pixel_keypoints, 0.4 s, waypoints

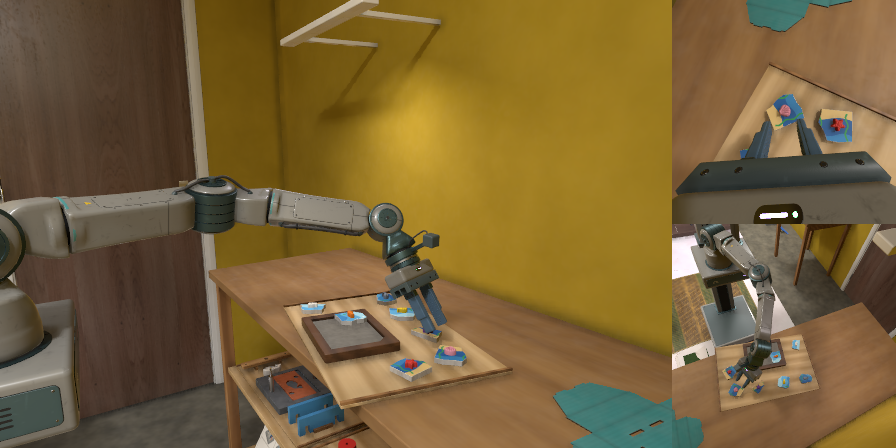R 195 195 906, 42 88 -20, -66 15 -74, 36. Camera 423, -4 -98 -17

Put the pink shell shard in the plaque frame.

R578575481613650484601664481
